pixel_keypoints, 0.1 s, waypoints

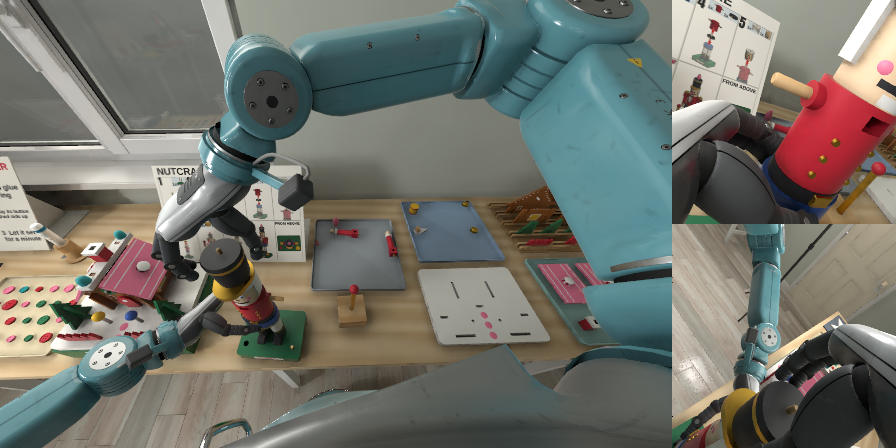R -154 48 305, 0 67 74, -95 24 -22, 70, tips 17 5 125, 24 88 126, 6 91 125. L -162 183 466, 94 23 25, 0 74 -67, 42, tips 14 -17 124, 24 -73 125, 6 -74 125. Base. Head -16 48. Camera 623, 0 -67 -74

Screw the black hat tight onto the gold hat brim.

R341449504423537504349565501t499497500i500503500m501501500 L359617500419647511424612491t500488498i500505499m500506498 B500499500 E503498
